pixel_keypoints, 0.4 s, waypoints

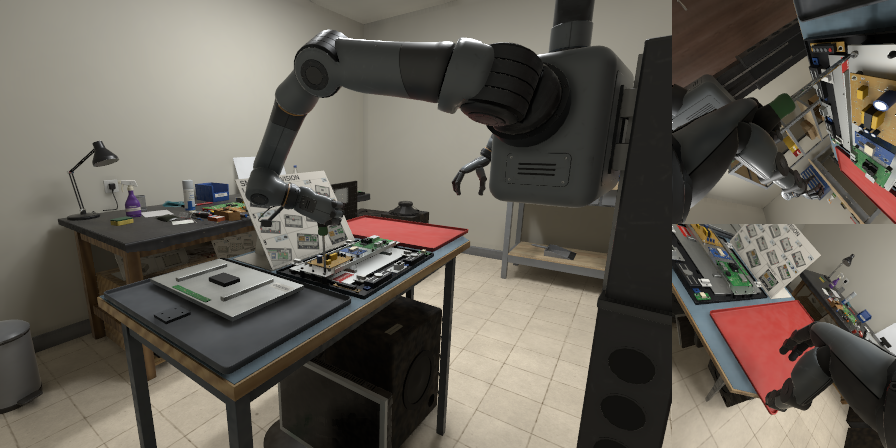R 508 -124 1379, 1 98 21, -98 -4 22, 63, tips 16 7 123, 27 86 125, 6 86 125, -16 86 121. L 11 -23 972, 62 5 78, -71 -37 59, 28, tips 16 6 124, 24 -39 68, 6 -38 65, -13 -38 60. Base. Camera 370, -1 -98 -22

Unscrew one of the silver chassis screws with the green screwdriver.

R634402500641450501621450499t500501500i500499500m500501500r500500500 L478483492488480507506490517i500500499m500499494r500499500 B500500500
